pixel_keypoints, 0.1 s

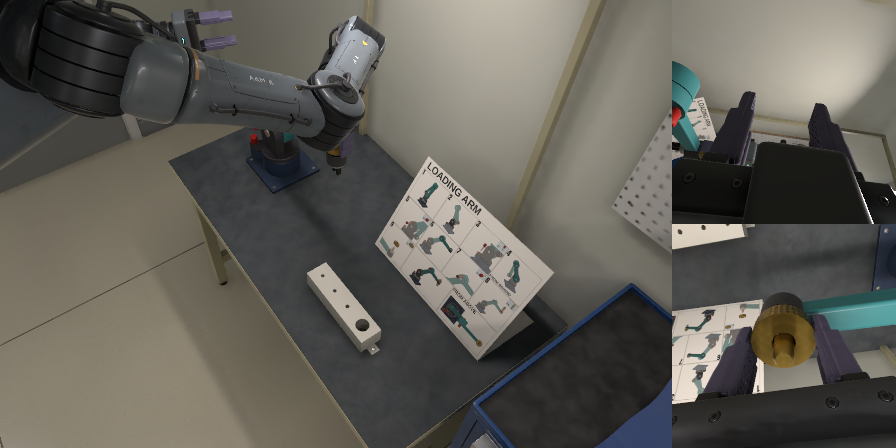R 3 -186 1277, 0 61 79, -60 -64 49, 53. L -250 -457 1298, 97 -19 14, 0 -62 -79, 53. Base. Camera 1264, 0 -62 -79

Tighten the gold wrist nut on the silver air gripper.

R501318499509390501492367497 L341218500 B500500500
